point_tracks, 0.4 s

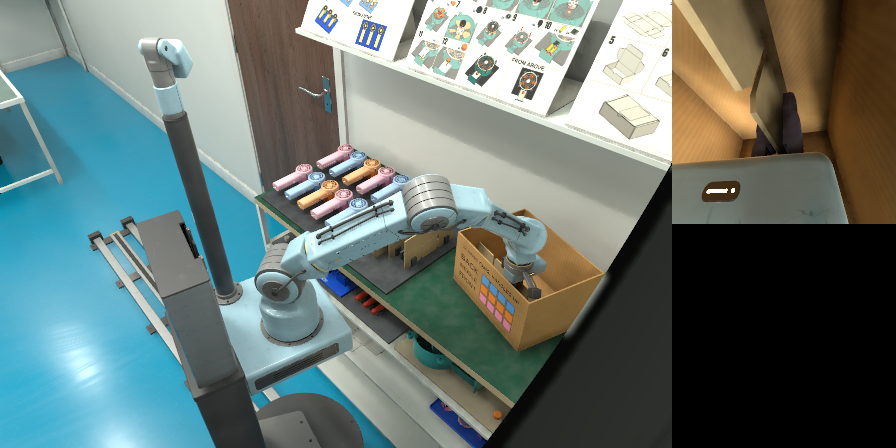R 464 176 1350, 8 78 62, -92 29 -26, 7. Base. Camera 1085, -7 -78 -63
0: (518.7, 256.3, 1.275)
1: (516.3, 288.3, 1.354)
2: (507.6, 291.8, 1.347)
base: (0.000, 0.000, 0.000)

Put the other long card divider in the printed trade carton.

0: (518.2, 256.6, 1.275)
1: (516.9, 288.2, 1.354)
2: (505.8, 292.5, 1.345)
